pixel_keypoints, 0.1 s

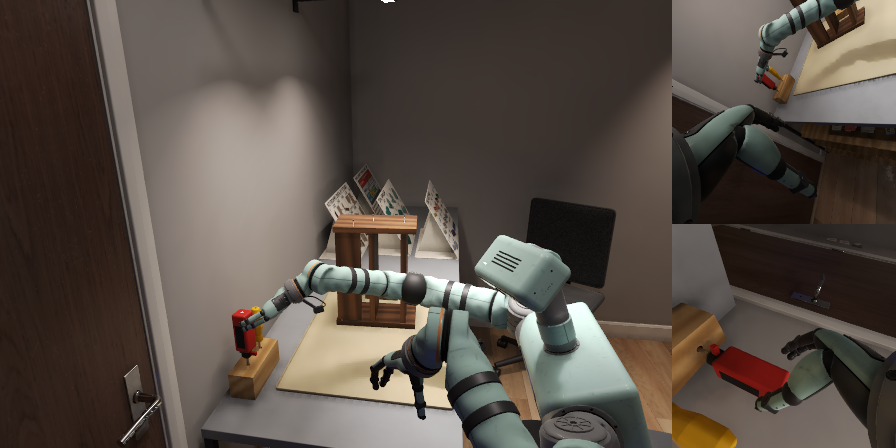R -211 248 1249, -72 43 54, -47 27 -84, 68, tips 13 -1 105, 18 80 106, 4 80 105. L 109 296 827, 1 94 34, 62 26 -74, 81, tips 12 11 103, 18 -87 105, 4 -90 106. Base. Camera 821, -4 -95 -31

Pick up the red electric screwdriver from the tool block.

R445621507423634504404654510t500500500i500500500m500500500 L565666500584780500542734500t500500500i500498500m500500500
